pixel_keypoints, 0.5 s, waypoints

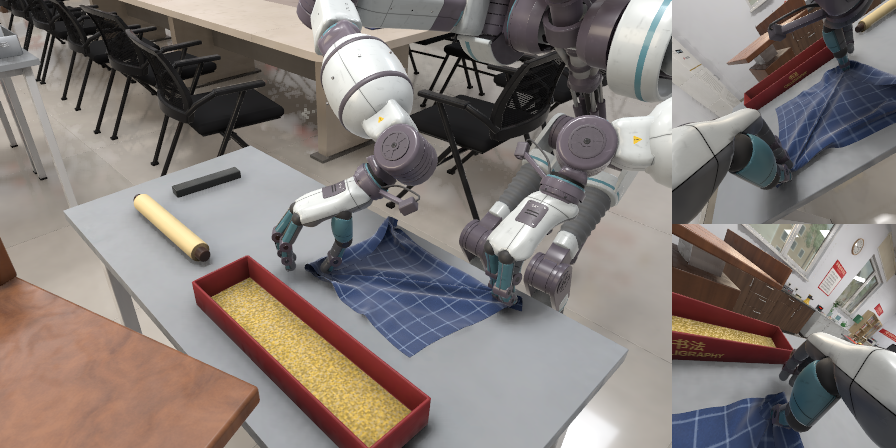R -47 66 916, -22 82 52, -97 -16 -16, 43, tips 22 26 153, 30 89 155, 6 89 154. L 274 106 846, 2 84 55, 76 -37 54, 0, tips 19 -49 154, 29 -63 155, 5 -60 154. Base. Camera 1363, -2 -84 -55

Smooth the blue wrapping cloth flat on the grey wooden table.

R484470506486559506454551506t499500500i500500499m500500500 L678504500669591500662599500t506468487i499521490m501508496 B500500500
